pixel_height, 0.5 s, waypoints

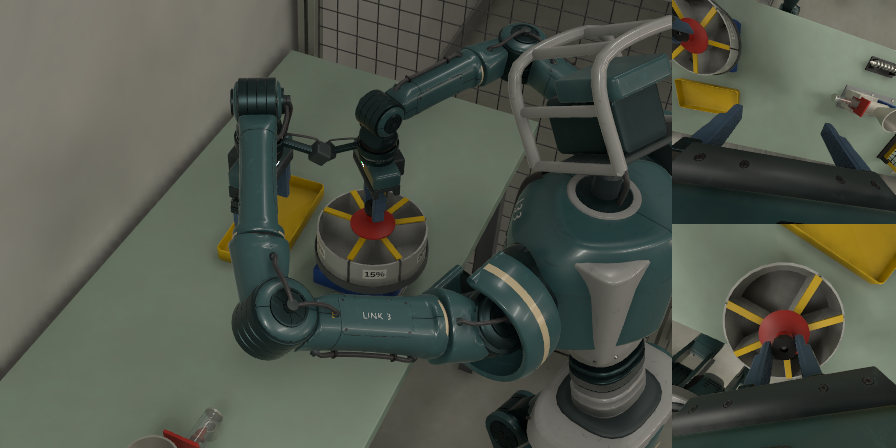R 77 1234 1283, -1 100 1, -30 -1 95, 31. L -96 1043 1068, 0 100 0, -40 0 -92, 110. Base. Camera 1390, 1 71 71, 100 -1 0

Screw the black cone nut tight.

R374206156500545500469 L263213347 B500500500
